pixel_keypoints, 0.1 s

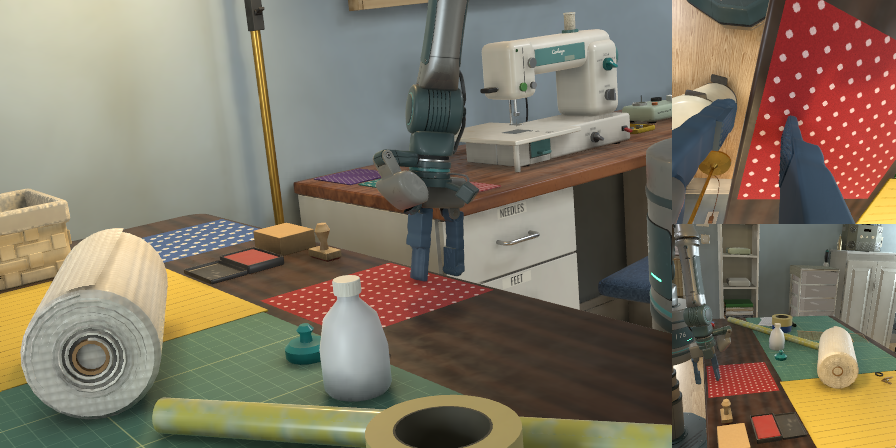R 133 74 1400, -6 99 10, -83 1 -56, 54. Camera 405, -11 -97 -22

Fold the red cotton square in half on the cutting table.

R595457503604572500569572502
